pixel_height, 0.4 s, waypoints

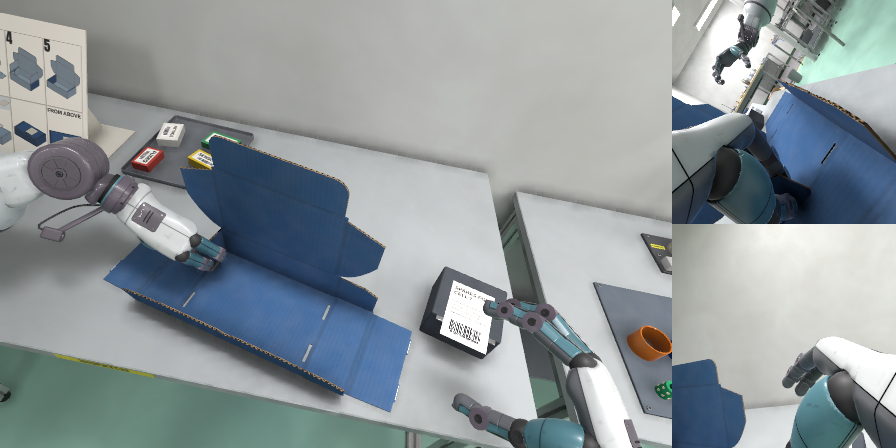R 230 399 164, -61 50 61, 32 -55 77, 95, tips 21 0 153, 30 116 154, 5 116 154. L -172 566 394, 39 88 25, -83 22 52, 0, tips 22 -46 152, 28 -63 153, 6 -65 154. Base. Camera 599, 9 74 67, 99 -13 0

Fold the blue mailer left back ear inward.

R461354185497488505501t500500500i500500500m500500500 L205259030499500500500t504479492i501520489m501507496 B500500500
